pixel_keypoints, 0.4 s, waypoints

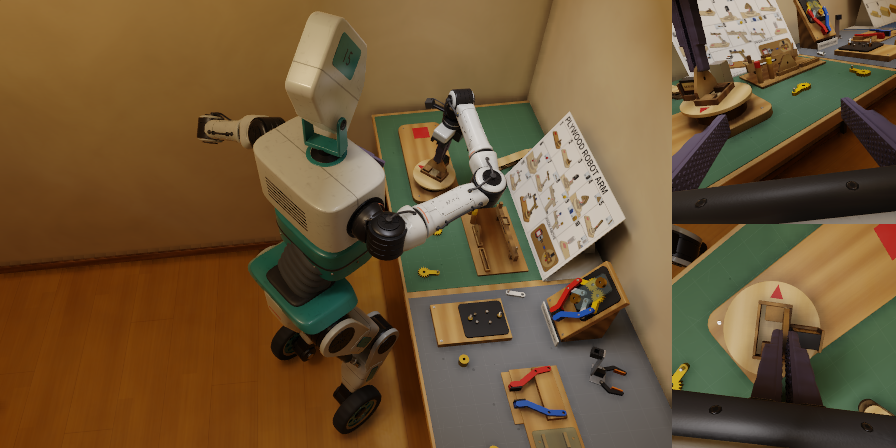R 330 -213 1817, -8 53 85, 65 -61 45, 5. L 113 -152 1829, 85 48 -22, -51 68 -52, 128. Base. Camera 1407, -5 -63 -77

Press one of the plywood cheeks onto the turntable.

R611364502600403503603399501 L502403500 B500500500
